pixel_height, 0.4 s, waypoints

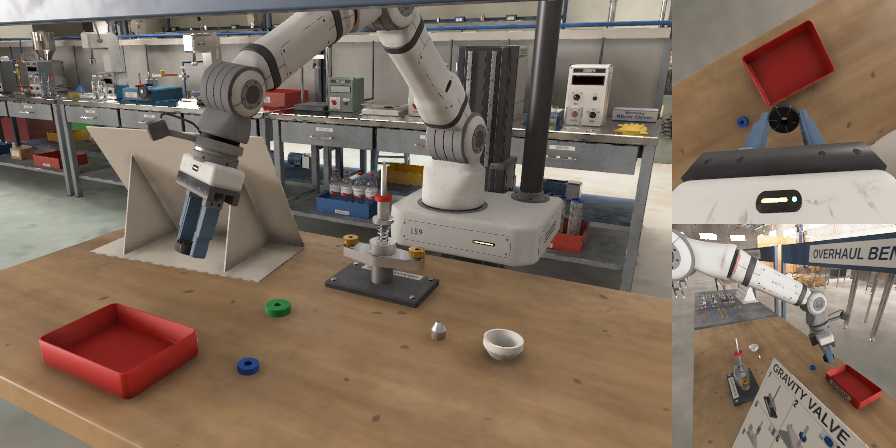R -208 267 727, -29 94 -20, -60 -2 80, 41. Base. Camera 420, 0 31 95, 100 1 0

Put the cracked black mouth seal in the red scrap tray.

R125299086491513510497 B500500500
